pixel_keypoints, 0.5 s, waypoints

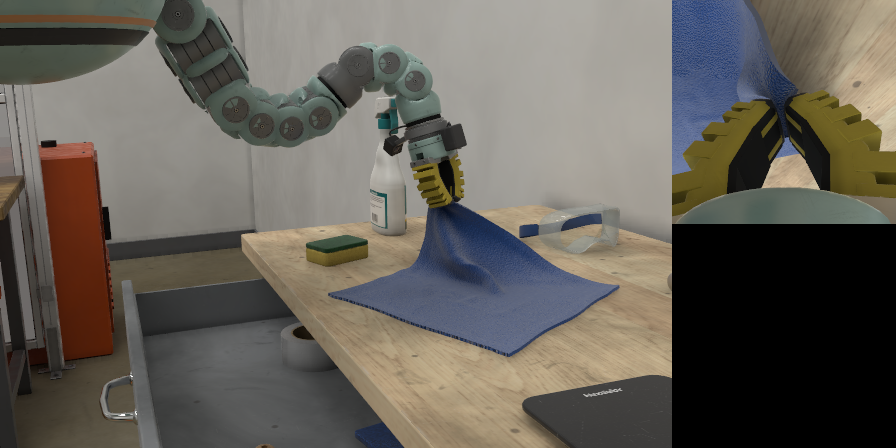R 172 -41 1171, 29 95 8, 66 -26 71, 3. Camera 1233, -3 -98 -21

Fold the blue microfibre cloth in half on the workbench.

R564345471573463473586457472
